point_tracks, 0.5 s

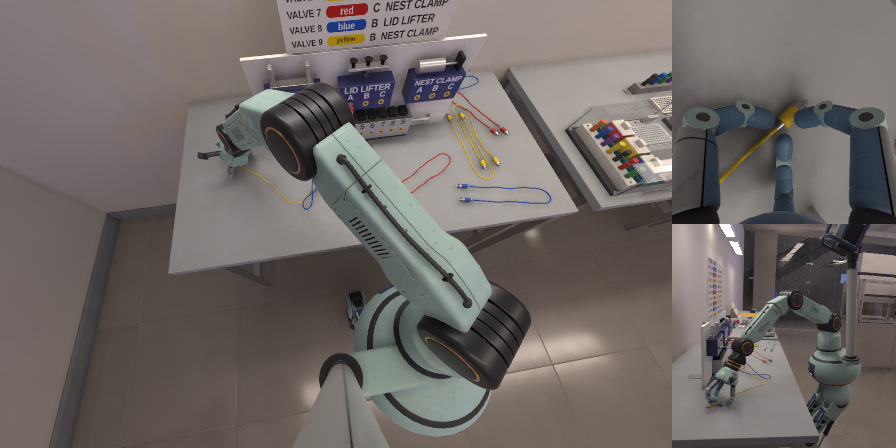R -365 -226 795, -45 0 89, 18 -98 9, 23, tips 0 -19 132, 17 10 133, -17 10 132. Base. Head -9 68. Camera 661, 0 -37 -93
0: (233.7, 149.2, 0.687)
1: (230.8, 165.1, 0.793)
2: (233.5, 153.5, 0.797)
3: (0.000, -0.019, 0.132)
4: (0.017, 0.010, 0.133)
5: (-0.017, 0.010, 0.132)
base: (0.000, 0.000, 0.000)
head: (-0.160, 1.189)

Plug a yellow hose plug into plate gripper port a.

0: (234.0, 149.5, 0.690)
1: (231.5, 163.7, 0.795)
2: (233.4, 155.3, 0.798)
3: (0.000, -0.012, 0.132)
4: (0.015, 0.008, 0.133)
5: (-0.010, 0.005, 0.132)
